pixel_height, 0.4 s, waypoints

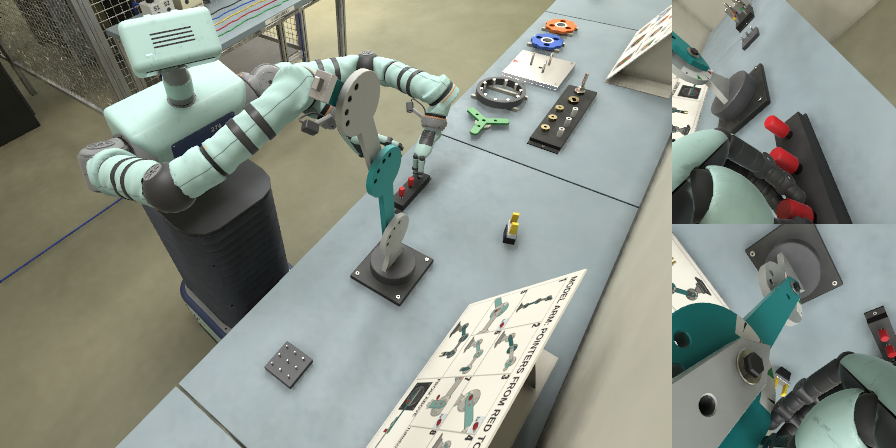R 77 500 619, 93 0 -37, 9 97 22, 4, tips 13 32 104, 17 50 106, 4 47 105. L 177 782 874, 0 100 0, 39 0 92, 10, tips 13 -27 104, 18 -50 106, 3 -50 105. Base. Camera 831, -5 75 66, 100 6 0

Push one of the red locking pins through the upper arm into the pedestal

R372173326515506493498t499500500i501494498m500499500 L419168055500500500490t501488497i499509497m500503499 B500500500
